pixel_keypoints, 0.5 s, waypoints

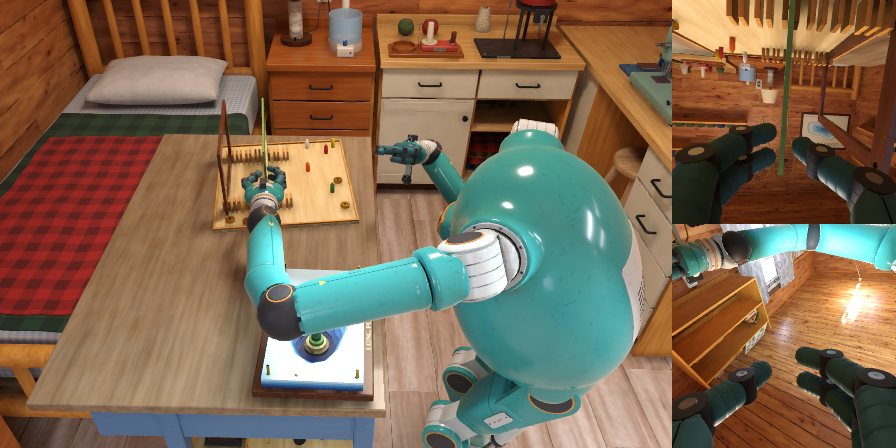R 127 -170 1351, -54 11 -83, 83 24 -51, 19, tips 0 -19 145, 12 18 147, -12 18 146. L -176 -122 1390, -10 -51 85, -99 7 -7, 12, tips 0 15 145, 12 -14 146, -12 -14 147. Base. Camera 1765, 0 -78 -62

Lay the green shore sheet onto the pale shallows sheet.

R573392500545391500559395500t500500501i500500500m500500500 L428453530423413521433411521t500499500i500500500m500500500 B500500500
